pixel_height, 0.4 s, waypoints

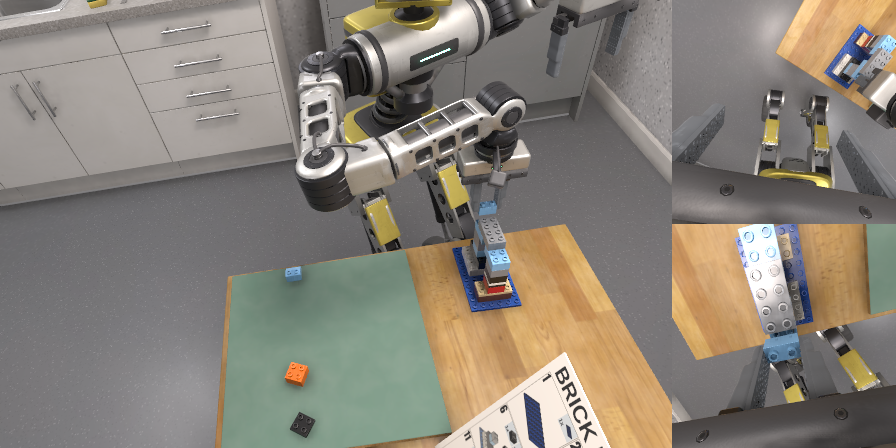R 199 656 646, 0 100 0, -100 0 -7, 30. L 354 437 744, 0 100 0, -92 0 -40, 110. Base. Camera 823, -9 72 69, 99 13 0

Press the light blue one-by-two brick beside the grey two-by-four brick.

R485208152500500500470 L583056386500499500500 B500500500
